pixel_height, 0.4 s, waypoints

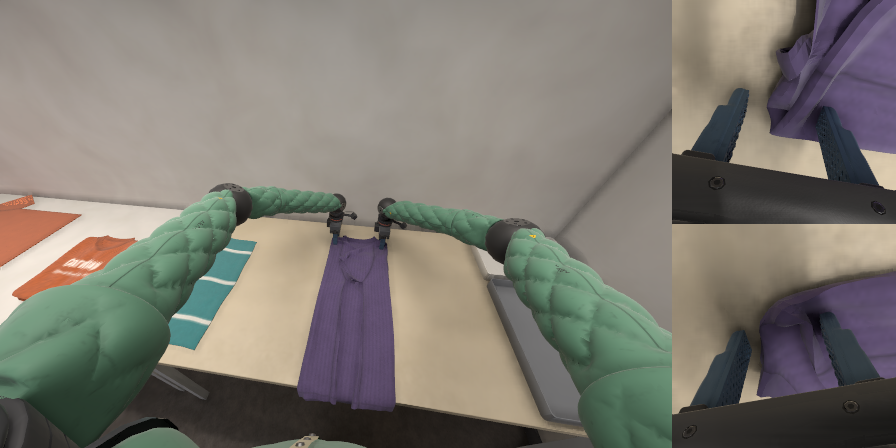R 224 804 775, -1 100 -6, -13 -6 -99, 56. L 0 803 806, -1 100 -6, -14 -6 -99, 55. Base. Camera 821, 0 66 75, 100 0 0

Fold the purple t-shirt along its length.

R380242012500500500502 L335238013500500500499 B500500500
